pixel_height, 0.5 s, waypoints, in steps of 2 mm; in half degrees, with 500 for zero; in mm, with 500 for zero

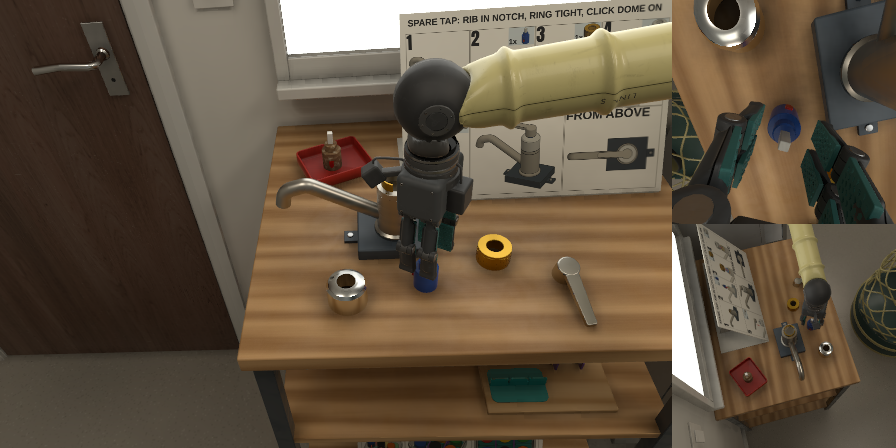R 85 536 505, 1 100 -1, 51 0 86, 48. Camera 1450, -5 69 72, 100 7 0

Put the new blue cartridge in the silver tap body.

R426256449500499500500
